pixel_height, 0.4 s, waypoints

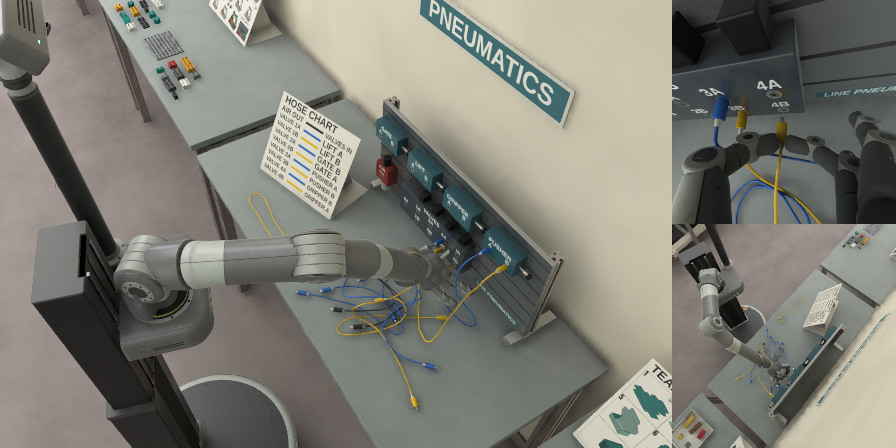R 281 1428 1021, 47 74 48, 47 26 -85, 5, tips 0 -18 159, 30 93 177, 0 11 161, -30 93 177. Base. Camera 1515, -2 76 64, 100 2 0

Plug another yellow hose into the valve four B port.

R447267087501499499495t500513492i500500500m500481488r500500500
